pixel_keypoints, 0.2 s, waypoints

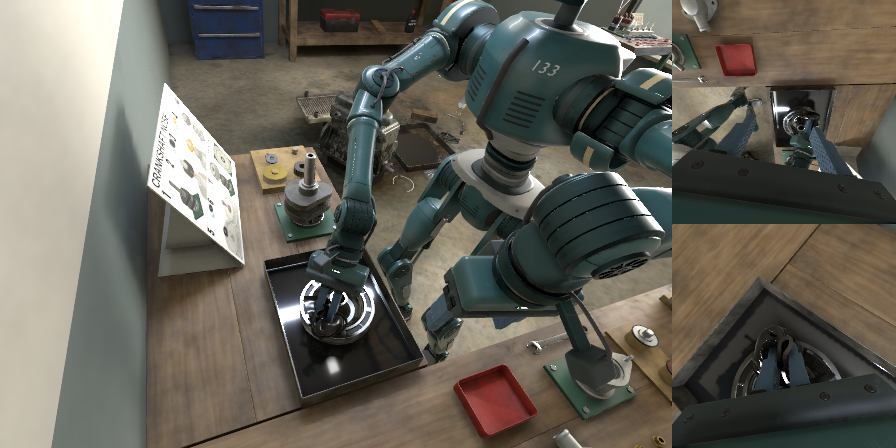R -24 183 704, -28 93 22, -93 -32 18, 13. L 159 114 430, -12 54 83, -99 -2 -13, 76. Base. Camera 699, 11 -71 -70

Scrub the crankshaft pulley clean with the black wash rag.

R529563503517648505505641504 L685578500592642500666640500 B500500500
